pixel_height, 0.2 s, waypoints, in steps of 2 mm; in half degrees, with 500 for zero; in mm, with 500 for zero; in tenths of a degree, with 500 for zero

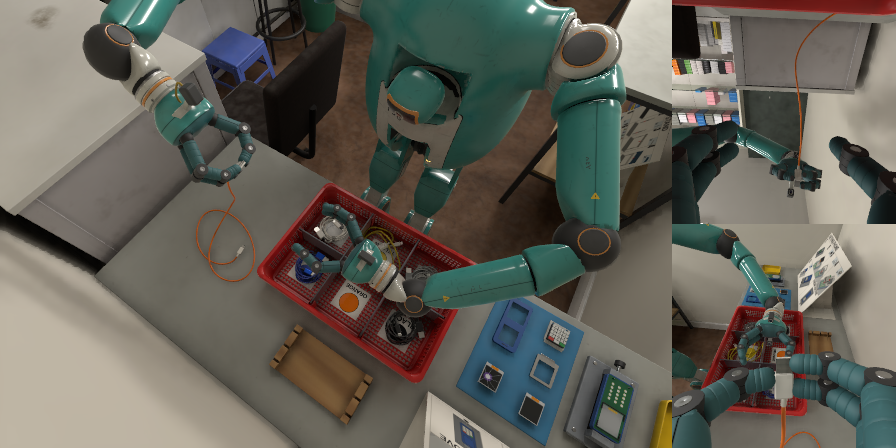R -155 453 324, 68 57 -45, -48 -12 -87, 10, tips 0 -15 129, 12 13 130, -12 13 130. L -50 619 298, -82 -14 55, -56 -1 -83, 85, tips 0 51 146, 12 -51 146, -12 -51 147. Base. Camera 1620, -1 89 45, 100 1 0

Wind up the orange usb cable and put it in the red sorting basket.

R242170582501500501490t500505497i500497499m500496498 L313229501500500499499t500500500i500500500m500500500 B501500500
